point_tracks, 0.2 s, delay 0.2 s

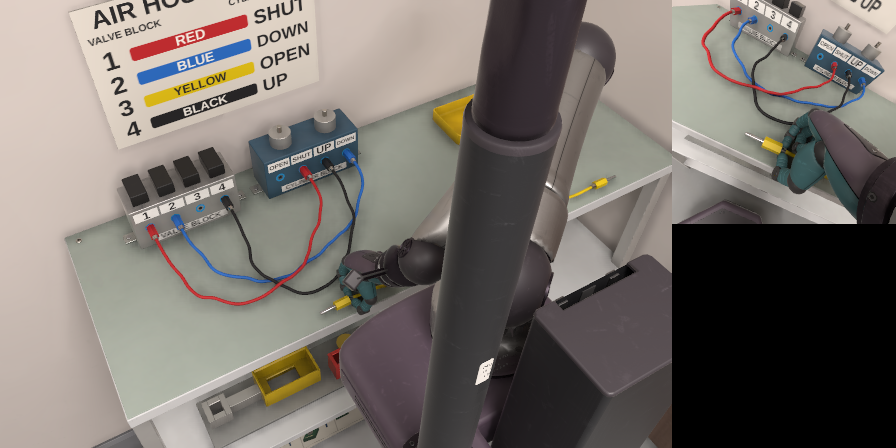R 27 137 1185, -18 74 64, -48 -64 60, 3, tips 18 31 106, 19 54 108, 7 43 74, -10 40 66, -22 39 59. Base. Camera 964, -3 -67 -74
0: (364.2, 251.5, 1.108)
1: (353.0, 304.0, 1.178)
2: (346.7, 294.8, 1.192)
3: (0.018, 0.031, 0.106)
4: (0.019, 0.054, 0.108)
5: (0.007, 0.043, 0.074)
6: (-0.010, 0.040, 0.066)
7: (-0.022, 0.039, 0.059)
base: (0.000, 0.000, 0.000)

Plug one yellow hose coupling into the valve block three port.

0: (364.7, 252.8, 1.108)
1: (353.2, 304.8, 1.179)
2: (347.7, 296.9, 1.191)
3: (0.018, 0.041, 0.102)
4: (0.020, 0.047, 0.103)
5: (0.007, 0.044, 0.070)
6: (-0.010, 0.040, 0.062)
7: (-0.020, 0.039, 0.056)
